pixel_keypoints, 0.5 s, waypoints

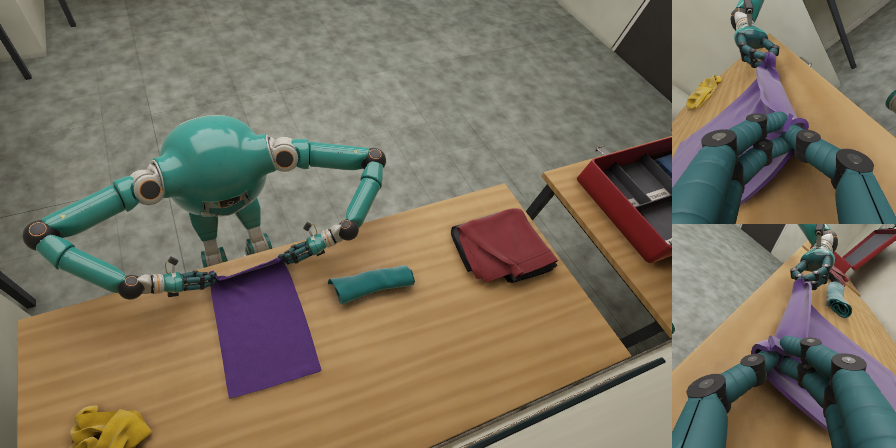R -404 173 1384, 86 -6 51, 51 24 -82, 0, tips 0 -13 145, 12 4 146, -12 3 148. L -174 113 1445, -92 40 3, -12 -34 93, 0, tips 0 7 144, 12 -5 147, -12 1 144. Base. Camera 2130, 8 -55 -83

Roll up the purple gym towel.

R336587499374577498376583500t500515493i500490495m500488494 L480529499448548497449553500t500490495i500511495m500504498
